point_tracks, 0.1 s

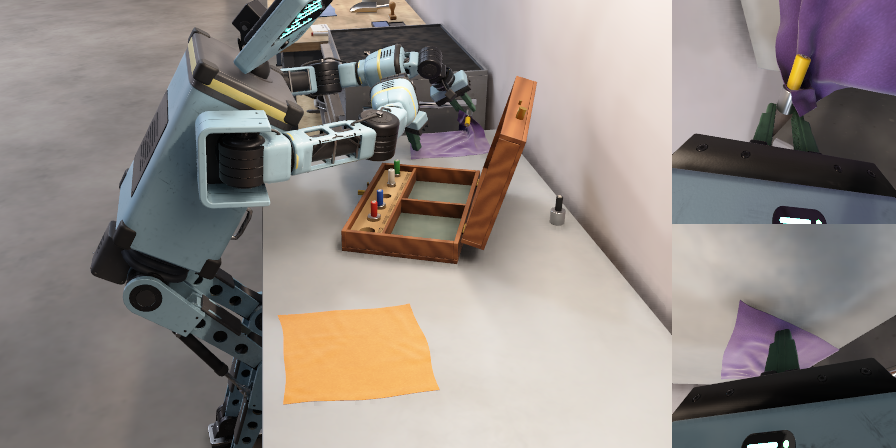R 227 -222 2072, 33 65 68, -71 -30 63, 0. L 394 -344 2202, 61 55 57, -79 37 49, 23. Base. Camera 794, -4 -88 -47
0: (404.2, 112.4, 1.990)
1: (418.2, 145.3, 2.066)
2: (412.7, 143.6, 2.079)
10: (445.2, 82.1, 2.134)
11: (460.0, 111.7, 2.212)
12: (472.6, 105.3, 2.191)
base: (0.000, 0.000, 0.000)

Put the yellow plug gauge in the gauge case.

0: (402.2, 113.6, 1.989)
1: (416.3, 146.5, 2.064)
2: (410.8, 144.8, 2.077)
10: (443.5, 82.3, 2.131)
11: (459.9, 111.2, 2.207)
12: (469.6, 106.2, 2.191)
